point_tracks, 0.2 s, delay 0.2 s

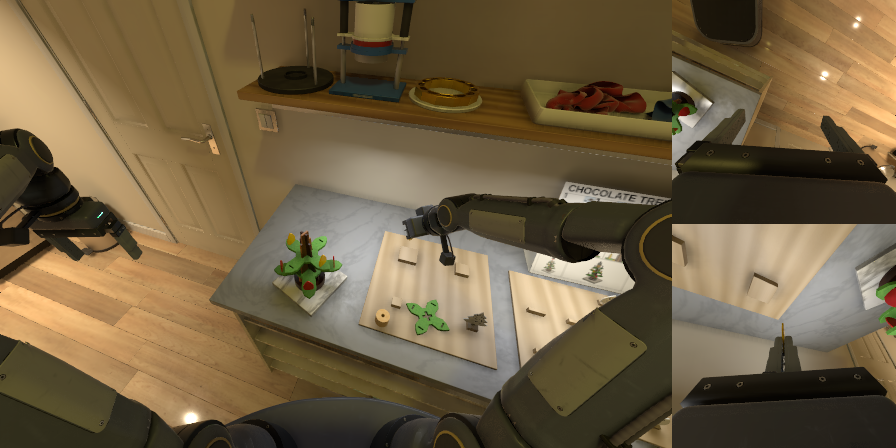R 210 19 724, -15 19 97, -96 19 -19, 2. L -474 60 536, 0 71 71, -100 2 -2, 110. Base. Camera 1586, 0 -70 -71
0: (433.1, 221.7, 0.608)
1: (414.3, 229.2, 0.726)
2: (407.1, 230.7, 0.722)
10: (61.2, 208.7, 0.451)
11: (72.4, 252.7, 0.535)
12: (136.6, 251.5, 0.537)
base: (0.000, 0.000, 0.000)

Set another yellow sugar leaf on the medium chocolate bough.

0: (408.6, 215.4, 0.604)
1: (387.4, 224.7, 0.720)
2: (380.7, 227.8, 0.712)
10: (61.1, 208.6, 0.451)
11: (72.4, 252.7, 0.535)
12: (136.6, 251.4, 0.537)
